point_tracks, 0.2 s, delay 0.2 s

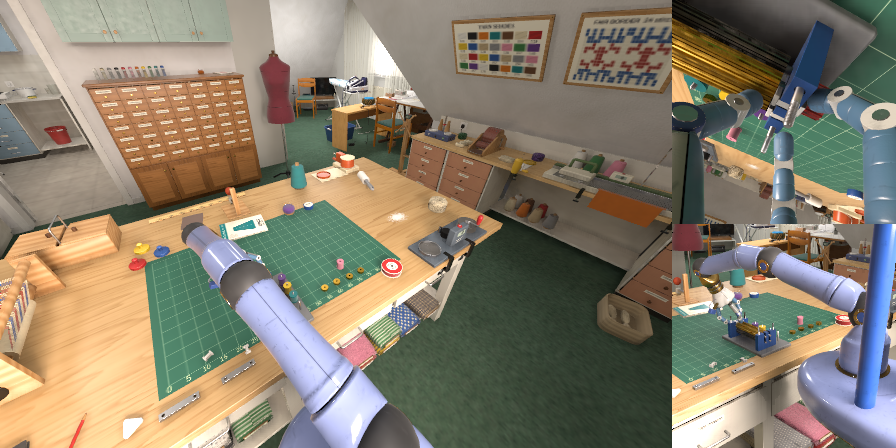R -278 184 861, 47 61 64, -44 -47 76, 40, tips 0 -28 146, 25 15 147, -23 13 146. Camera 749, 0 -80 -60
0: (229.9, 258.1, 0.784)
1: (257.1, 281.3, 0.838)
2: (253.8, 270.5, 0.884)
3: (0.000, -0.028, 0.146)
4: (0.025, 0.015, 0.147)
5: (-0.023, 0.013, 0.146)

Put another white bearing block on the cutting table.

0: (230.5, 257.4, 0.780)
1: (255.6, 282.3, 0.834)
2: (254.6, 270.5, 0.878)
3: (0.000, -0.027, 0.146)
4: (0.023, 0.013, 0.147)
5: (-0.022, 0.013, 0.146)
